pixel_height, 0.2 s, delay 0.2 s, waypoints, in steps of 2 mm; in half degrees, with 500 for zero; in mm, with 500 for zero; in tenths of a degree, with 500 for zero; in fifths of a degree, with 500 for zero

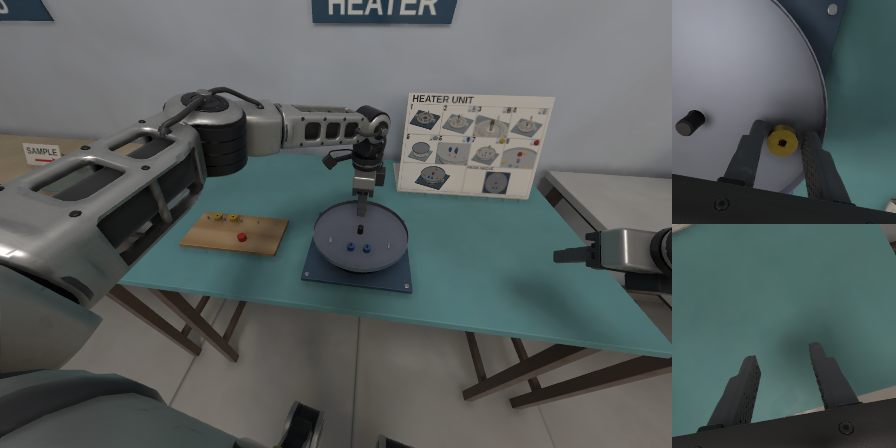R 405 299 224, 13 82 56, 97 0 -23, 45. L 68 377 455, 0 100 0, 17 0 98, 34. Base. Head 17 44. Camera 1255, 0 70 72, 100 0 0

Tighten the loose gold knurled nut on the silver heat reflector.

R581259477500500500501 L361206439500480501500 B499500500 E497500
